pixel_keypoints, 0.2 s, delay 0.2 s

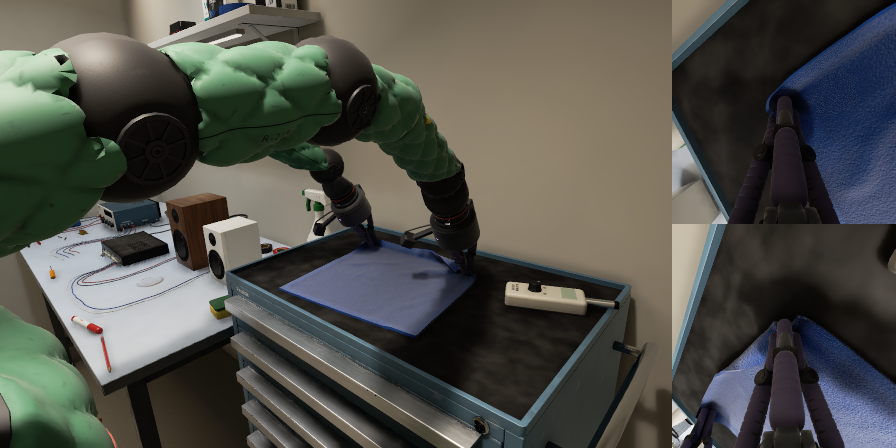R 266 86 831, 38 69 61, 43 45 -78, 7. L 88 40 1018, 45 67 59, 63 23 -74, 5. Camera 1331, -7 -95 -29

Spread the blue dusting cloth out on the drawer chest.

R620504508627551517636576498 L515477502541529494527522511
